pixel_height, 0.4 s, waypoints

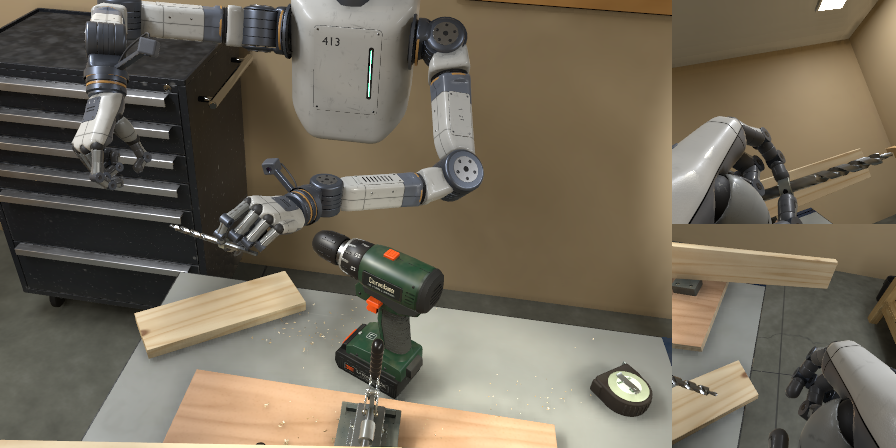R -304 535 862, 40 91 -12, -43 7 -90, 17, tips 17 25 106, 17 70 107, 6 44 74, -10 41 66, -22 39 59. L -156 593 768, -67 47 -57, 11 83 54, 4, tips 19 -33 106, 21 -58 108, 6 -45 63, -10 -43 56, -22 -42 51. Camera 738, 2 58 82, 100 -3 0

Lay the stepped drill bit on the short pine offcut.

R122174208494499501499t500500500i499500500m500500500r500500500l500500500 L224268103540472492496t503490495i500511494m500501501r500500500l501501501
